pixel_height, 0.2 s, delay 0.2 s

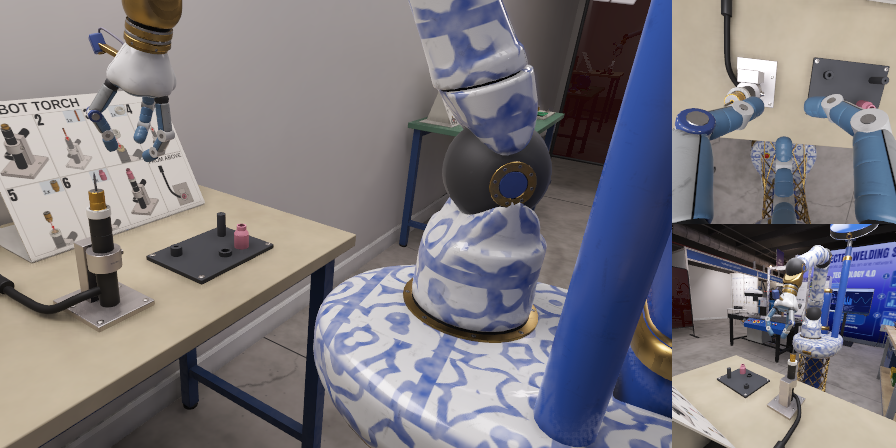R -290 191 725, -26 95 17, 82 13 56, 43, tips 0 -29 147, 26 15 146, -26 15 147. Camera 450, 3 38 92, 100 -7 0

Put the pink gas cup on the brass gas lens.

R165141252521478514499t500501500i500500500m500500500
